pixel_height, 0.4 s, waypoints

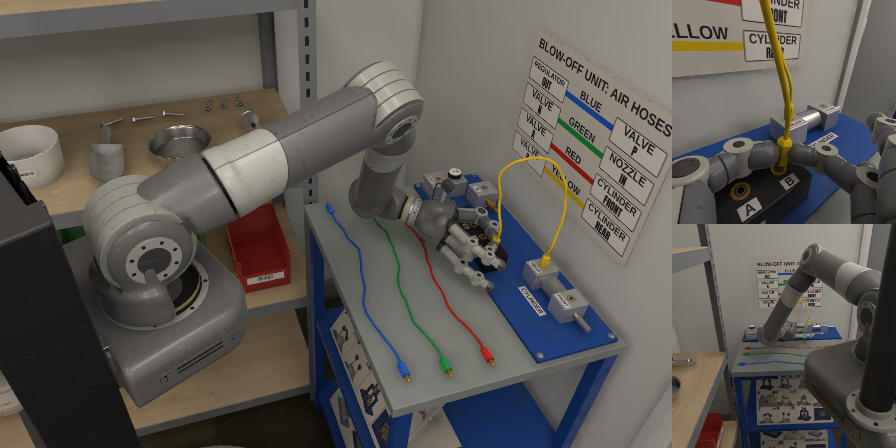R 341 795 893, 92 17 -35, -35 0 -94, 7, tips 0 -18 157, 30 95 177, 0 13 160, -30 97 176. Base. Camera 870, 1 64 77, 100 -1 0

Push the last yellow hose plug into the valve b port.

R494243071500500500493t500516491i500500500m500473481r500500500 B500500500
